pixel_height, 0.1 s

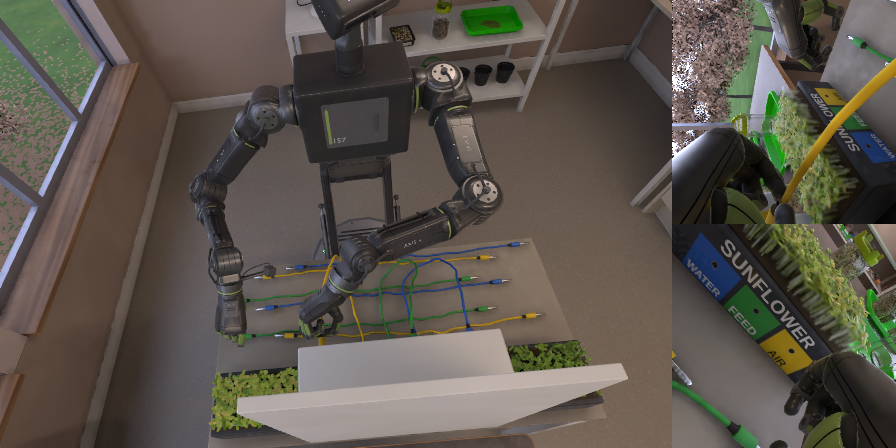R -351 974 315, -19 98 -4, 13 -1 -99, 12, tips 17 27 106, 17 66 108, 6 43 74, -10 40 66, -22 39 60. L -113 827 243, 5 76 -64, 100 0 7, 0, tips 18 -37 105, 19 -54 108, 7 -44 71, -10 -40 63, -21 -39 57. Base. Camera 1035, -8 83 55, 100 10 0

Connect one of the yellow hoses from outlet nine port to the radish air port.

R241329061500500500501t500500500i500500500m500500500r500500500l500500500 L321338208500500500500t503479486i504520485m500500498r500500498l501500498 B500500500
